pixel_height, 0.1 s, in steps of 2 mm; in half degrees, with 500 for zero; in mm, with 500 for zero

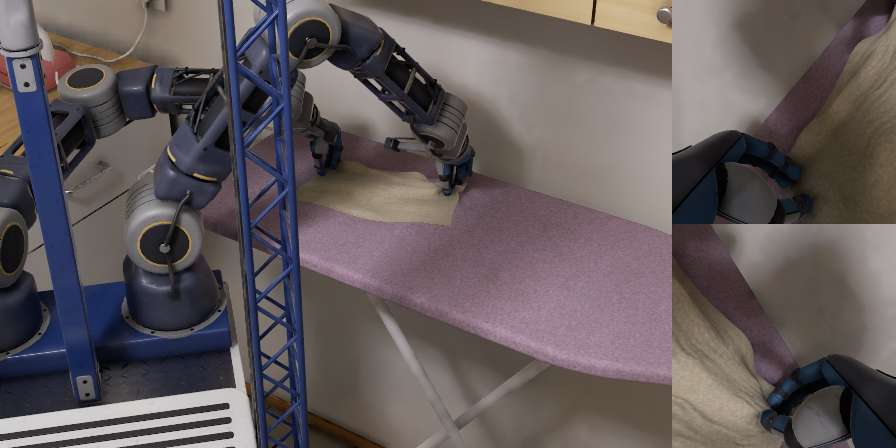R 170 1015 1637, 0 100 0, 39 0 92, 2, tips 14 33 102, 19 46 103, 5 48 103, -8 34 52. L -43 1014 1721, 0 100 0, -51 0 -86, 15, tips 14 -25 104, 20 -52 105, 5 -55 105, -8 -33 56. Camera 1906, -1 55 83, 100 3 0

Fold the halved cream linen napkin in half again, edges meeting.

R451187445500499500503t499499501i501503501m500500500r500500498 L325166445500499500501t499498500i500495501m500500499r500500500
